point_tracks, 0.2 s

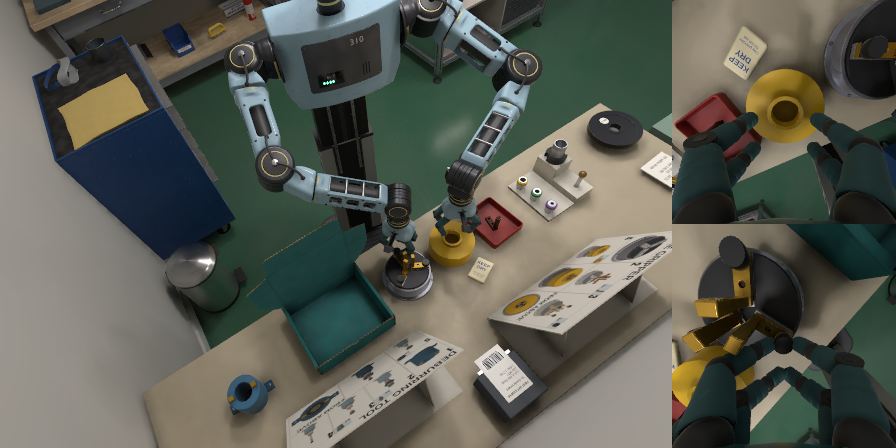R 182 61 1173, 14 53 84, -90 -28 33, 14, tips 18 -15 130, 19 15 130, -19 6 128, -19 -5 129. L 337 5 1148, 15 53 84, -99 11 10, 53, tips 19 35 131, 19 -35 131, -19 -34 131, -19 35 131. Base. Camera 1138, -15 -53 -84
0: (397.6, 221.9, 1.072)
1: (403.8, 245.7, 1.167)
2: (392.5, 242.2, 1.178)
3: (0.018, -0.015, 0.130)
4: (0.019, 0.015, 0.130)
5: (-0.019, 0.006, 0.128)
6: (-0.019, -0.005, 0.129)
10: (458.8, 200.1, 1.047)
11: (441.0, 226.0, 1.151)
12: (467.5, 223.2, 1.144)
13: (0.019, 0.035, 0.131)
14: (0.019, -0.035, 0.131)
15: (-0.019, -0.034, 0.131)
16: (-0.019, 0.035, 0.131)
base: (0.000, 0.000, 0.000)

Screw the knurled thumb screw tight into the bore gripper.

0: (398.4, 221.8, 1.072)
1: (401.9, 245.3, 1.169)
2: (395.7, 242.6, 1.176)
3: (0.018, -0.004, 0.125)
4: (0.019, 0.000, 0.124)
5: (-0.019, -0.006, 0.122)
6: (-0.019, 0.006, 0.123)
10: (458.8, 200.1, 1.047)
11: (441.0, 225.9, 1.152)
12: (467.5, 223.1, 1.144)
13: (0.019, 0.035, 0.130)
15: (-0.019, -0.035, 0.131)
16: (-0.019, 0.034, 0.132)
